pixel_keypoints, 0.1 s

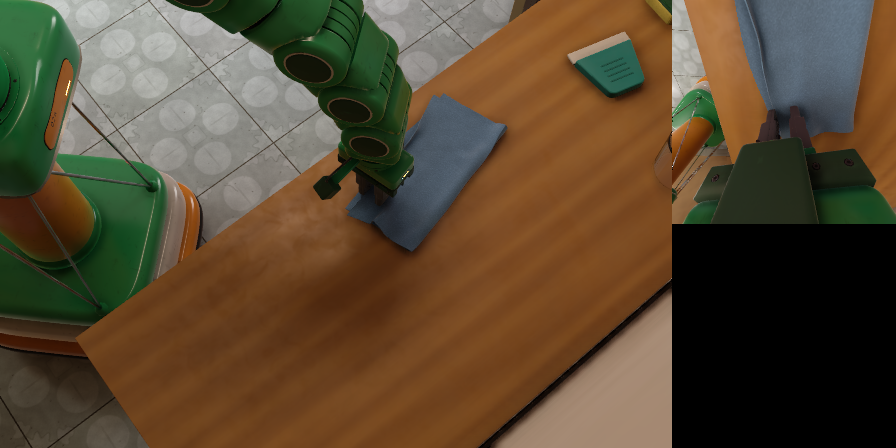R 57 -51 1158, 3 38 92, 79 55 -26, 19. Camera 1073, -4 -38 -92

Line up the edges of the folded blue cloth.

R539386495
